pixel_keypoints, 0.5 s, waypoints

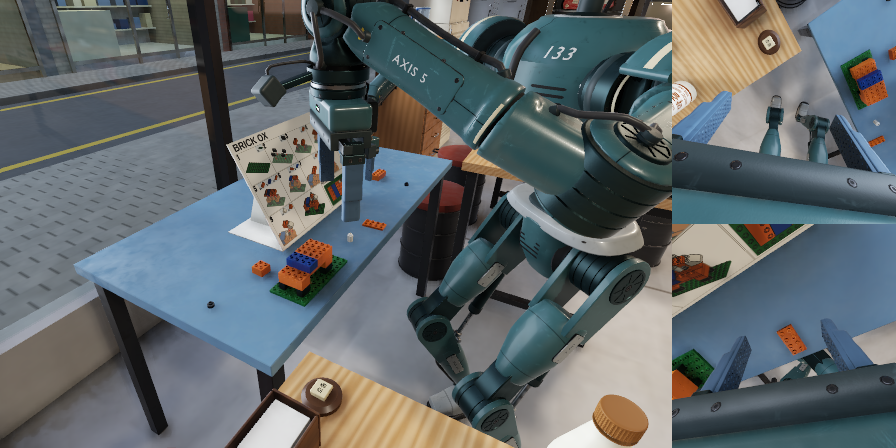R 65 -127 1124, -3 88 47, 71 -31 63, 79. L 2 -44 507, 0 86 50, -26 -49 84, 110. Base. Camera 575, 0 -86 -50

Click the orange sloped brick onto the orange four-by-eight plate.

R536357574517418578547413557 L501307501489420501515482501
